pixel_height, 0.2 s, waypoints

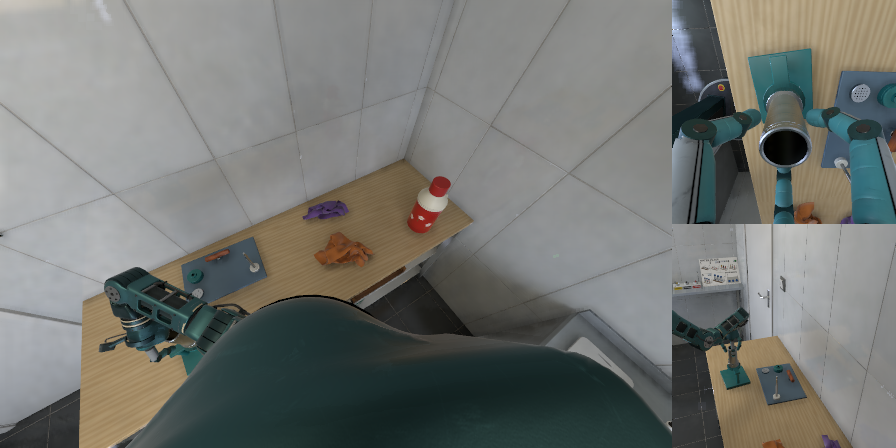R -469 729 92, -1 100 0, 3 0 100, 57, tips 0 -37 152, 32 18 152, -32 18 152. Base. Camera 923, 0 84 55, 100 0 0

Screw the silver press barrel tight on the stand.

R176333194500500499501t500500500i500500500m500500500 B500500500
